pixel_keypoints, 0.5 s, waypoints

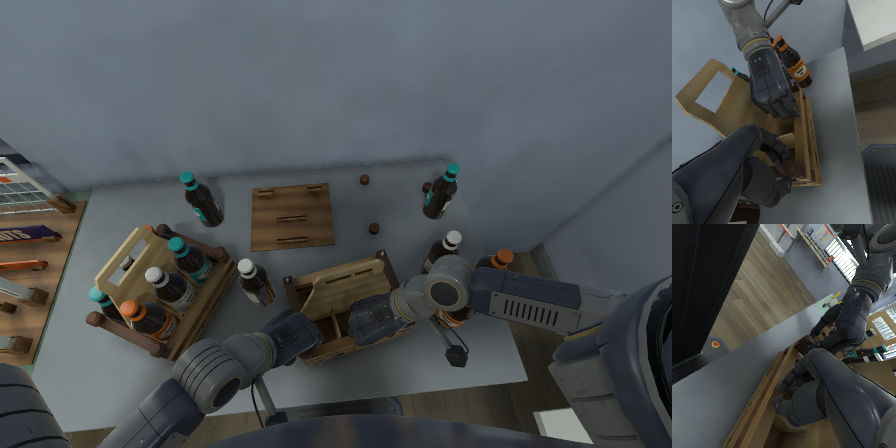R 65 223 664, -4 41 91, -93 31 -18, 0, tips 15 36 124, 16 57 125, 6 44 74, -9 40 67, -21 39 59. L -65 240 630, 0 49 87, -76 56 -32, 13, tips 10 -34 123, 24 -65 125, 6 -58 124, -10 -43 56, -21 -42 51. Base. Head -6 60. Camera 773, 0 -50 -87

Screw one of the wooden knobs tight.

R541652514538659513526666511t502496501i499505502m500500500l500500500 L460668498462691501470680495t507478492i498516496m499512495r500500500l500500500 B500500500 E500500
